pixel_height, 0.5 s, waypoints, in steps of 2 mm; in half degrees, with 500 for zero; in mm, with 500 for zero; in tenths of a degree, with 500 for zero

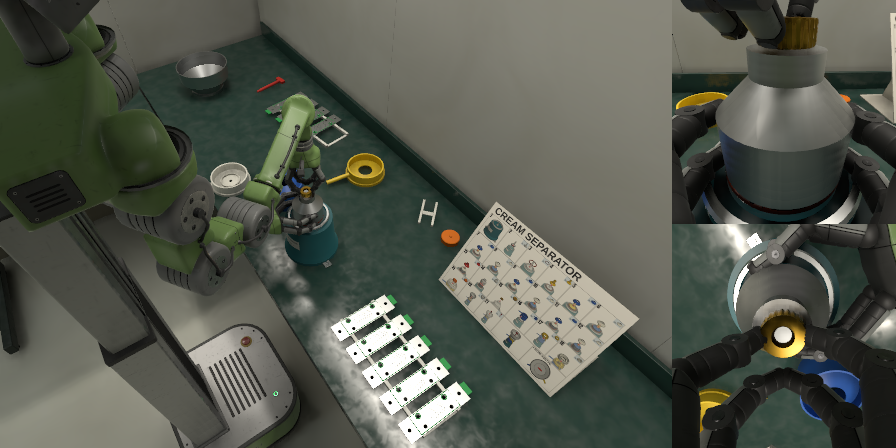R -106 883 880, 0 100 0, -100 0 -2, 20, tips 18 -18 145, 18 18 145, -18 2 146, -18 -4 145. L -110 961 859, 89 10 44, 44 0 -90, 78, tips 18 48 147, 18 -47 147, -18 -47 146, -18 48 147. Base. Camera 1919, -2 77 64, 100 2 0

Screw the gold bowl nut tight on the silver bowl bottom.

R306185518500508500485t500524489i500464480m500464473r500535475 L306208479500500500485t500483499i500529496m500529495r500471496 B500500500
